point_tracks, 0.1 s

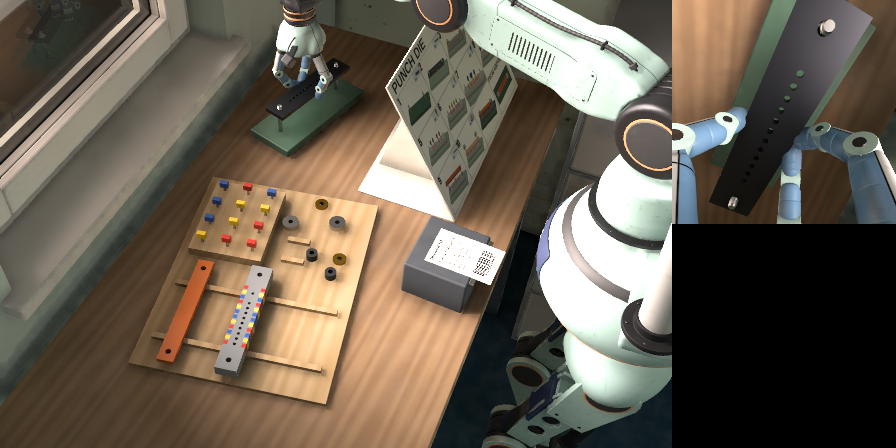R -64 -277 1666, 2 71 71, -73 -47 49, 30, tips 0 -42 146, 10 10 140, -6 11 139. Base. Camera 1149, 1 -66 -75
0: (299.7, 31.3, 1.581)
1: (311.7, 88.6, 1.654)
2: (294.0, 78.9, 1.679)
3: (0.000, -0.042, 0.146)
4: (0.010, 0.010, 0.140)
5: (-0.006, 0.011, 0.139)
base: (0.000, 0.000, 0.000)

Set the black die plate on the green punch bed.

0: (300.2, 35.9, 1.588)
1: (309.3, 91.1, 1.665)
2: (297.6, 84.6, 1.681)
3: (0.000, 0.000, 0.129)
4: (-0.009, -0.005, 0.124)
5: (0.010, -0.006, 0.124)
